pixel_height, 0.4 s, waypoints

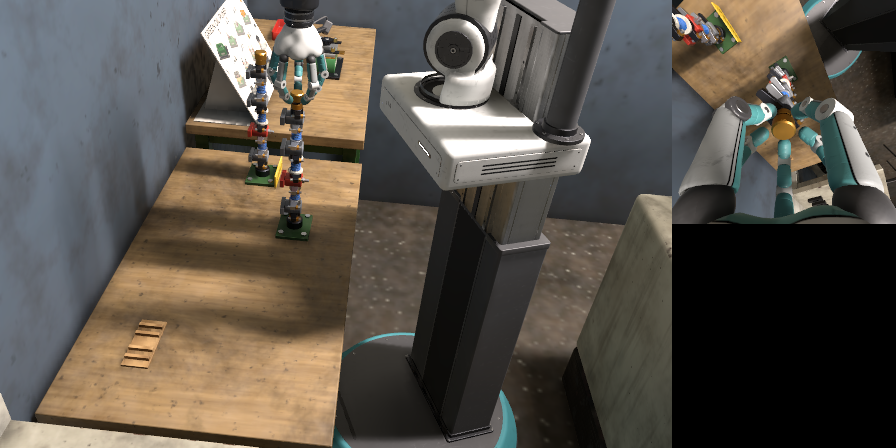R -51 575 1237, 0 100 0, 1 0 -100, 39, tips 0 -28 147, 26 -8 147, 16 22 147, -16 22 146, -27 -9 146. Base. Camera 937, 3 60 80, 100 -6 0

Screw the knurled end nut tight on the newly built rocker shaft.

R296092361500406501498t500503500i497501500m499498500r501499500l501501501 B500500500
